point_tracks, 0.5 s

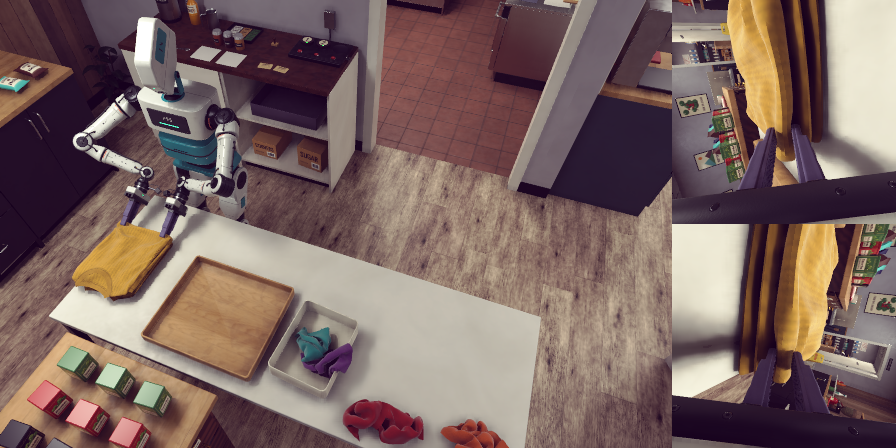R -976 0 2158, -30 93 -22, -14 -27 -95, 23. L -779 53 2113, -31 93 -22, 14 28 95, 23. Base. Camera 1721, -1 -64 -77
0: (134.9, 199.2, 2.185)
1: (127.3, 224.2, 2.179)
2: (122.0, 221.6, 2.138)
10: (173.7, 210.4, 2.140)
11: (165.9, 235.9, 2.133)
12: (161.2, 233.5, 2.092)
base: (0.000, 0.000, 0.000)

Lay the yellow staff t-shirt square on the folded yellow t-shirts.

0: (137.2, 196.5, 2.196)
1: (129.7, 221.4, 2.190)
2: (124.4, 218.8, 2.148)
10: (175.5, 207.5, 2.150)
11: (167.8, 232.9, 2.143)
12: (163.2, 230.5, 2.102)
